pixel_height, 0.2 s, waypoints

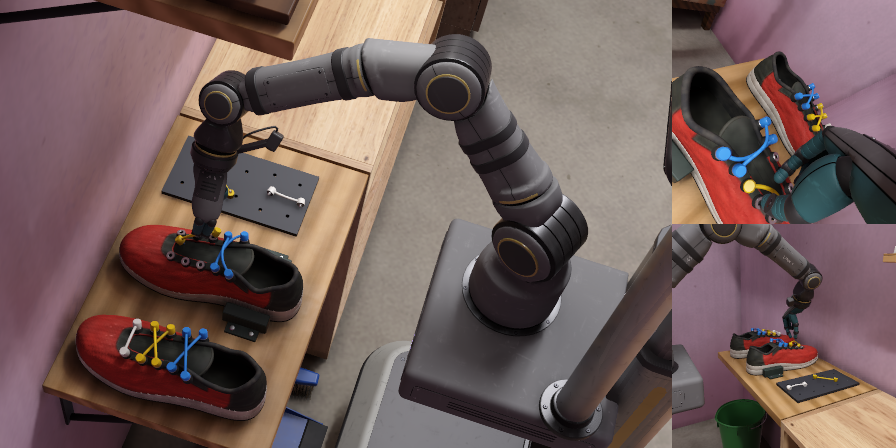R -36 1397 890, -5 98 17, -21 16 -97, 7, tips 12 26 104, 13 54 105, 5 37 62. Base. Camera 1515, 9 84 54, 99 -11 0

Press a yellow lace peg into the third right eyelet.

R208218120501553495499t500500500i500500500m500500500 B500500500
